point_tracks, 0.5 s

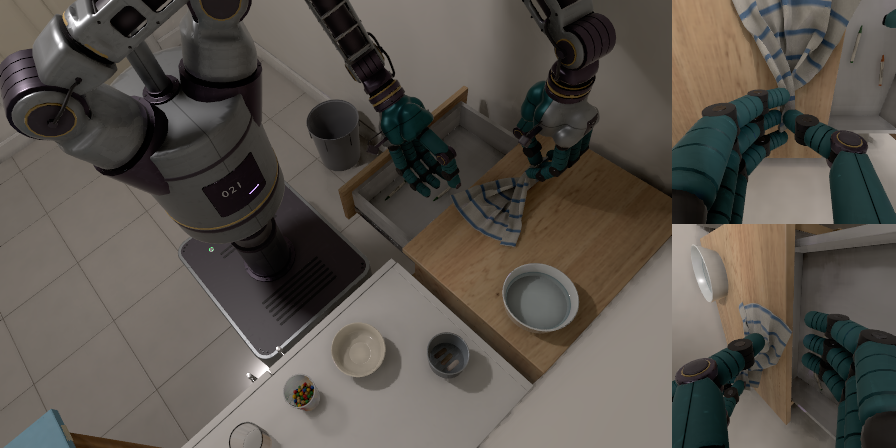R 270 -115 1205, 58 77 26, -33 -7 94, 59, tips 0 -45 232, 37 42 235, 0 43 234, -37 42 235. L 494 -154 1135, 16 49 86, -65 -61 46, 0, tips 0 13 230, 37 -4 232, 0 -15 236, -37 -5 232. Camera 1220, -15 -49 -86
0: (415.4, 139.6, 1.173)
1: (449.4, 177.5, 1.167)
2: (432.6, 178.2, 1.242)
3: (0.000, -0.045, 0.232)
4: (0.037, 0.042, 0.235)
5: (0.000, 0.043, 0.234)
6: (-0.037, 0.042, 0.235)
10: (552.2, 126.1, 1.032)
11: (536.7, 156.8, 1.140)
12: (543.7, 161.3, 1.131)
13: (0.000, 0.013, 0.230)
14: (0.037, -0.004, 0.232)
15: (0.000, -0.015, 0.236)
16: (-0.037, -0.005, 0.232)

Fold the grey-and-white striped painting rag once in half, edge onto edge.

0: (415.2, 141.4, 1.183)
1: (448.8, 179.0, 1.178)
2: (432.1, 179.5, 1.252)
3: (0.000, -0.043, 0.232)
4: (0.037, 0.041, 0.234)
5: (0.000, 0.042, 0.234)
6: (-0.037, 0.041, 0.235)
10: (552.2, 126.0, 1.032)
11: (536.7, 156.8, 1.140)
12: (543.7, 161.3, 1.131)
13: (0.000, 0.004, 0.226)
15: (0.000, -0.004, 0.232)
16: (-0.037, -0.006, 0.231)
